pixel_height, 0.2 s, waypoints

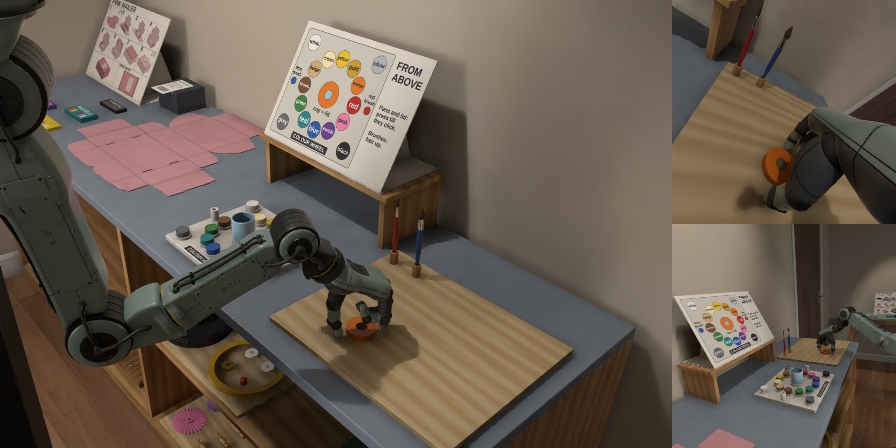R 59 800 982, 3 100 1, 95 -3 31, 47, tips 19 11 149, 19 102 150, 8 52 90, -13 48 79. Base. Camera 831, 1 51 86, 100 -2 0

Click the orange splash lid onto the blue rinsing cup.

R360323030500500500486t500511500i500490500m500500499r500500500 B500500500
